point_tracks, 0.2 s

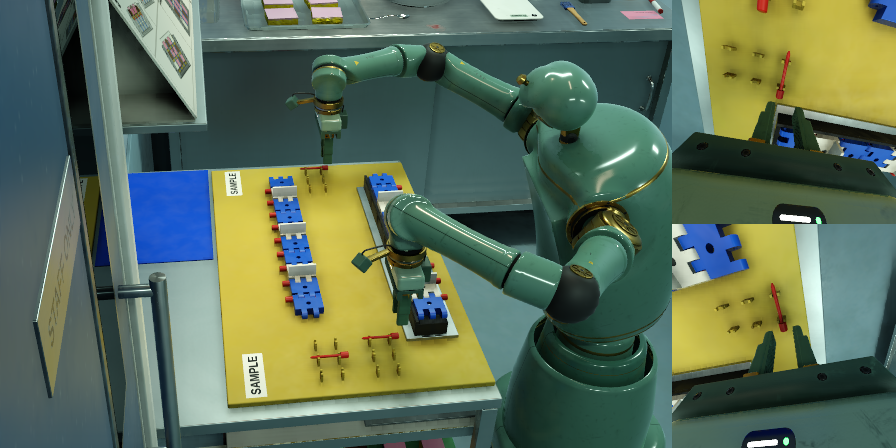R -23 -164 2081, -4 84 55, -15 -55 82, 25. L 117 161 1579, -3 83 55, -14 -55 82, 25. Base. Camera 1083, 4 -83 -56
0: (327.1, 109.0, 2.015)
1: (326.8, 159.2, 2.063)
2: (324.1, 150.0, 2.100)
10: (404.3, 258.1, 1.513)
11: (396.9, 303.7, 1.598)
12: (402.0, 319.6, 1.561)
base: (0.000, 0.000, 0.000)

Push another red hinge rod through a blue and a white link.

0: (327.2, 108.9, 2.016)
1: (327.0, 159.0, 2.063)
2: (324.3, 149.8, 2.100)
10: (401.4, 266.6, 1.514)
11: (393.6, 312.1, 1.598)
12: (398.7, 328.1, 1.561)
